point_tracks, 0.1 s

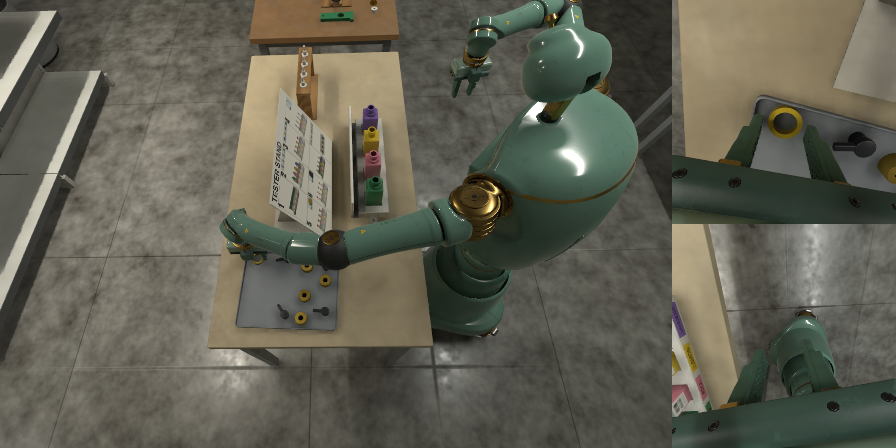R 415 -435 1182, 3 45 89, 98 -18 5, 40. L -250 100 1125, 2 45 89, 100 -1 -2, 47. Base. Camera 1071, -3 -45 -89
0: (472.1, 59.8, 1.075)
1: (452.1, 92.4, 1.181)
2: (469.7, 89.6, 1.184)
10: (245.7, 239.3, 1.017)
11: (265.7, 254.8, 1.124)
12: (244.5, 255.1, 1.125)
base: (0.000, 0.000, 0.000)

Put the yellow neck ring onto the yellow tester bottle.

0: (472.1, 59.7, 1.075)
1: (452.1, 92.4, 1.181)
2: (469.7, 89.5, 1.184)
10: (245.7, 239.5, 1.019)
11: (267.3, 255.0, 1.126)
12: (243.0, 255.3, 1.127)
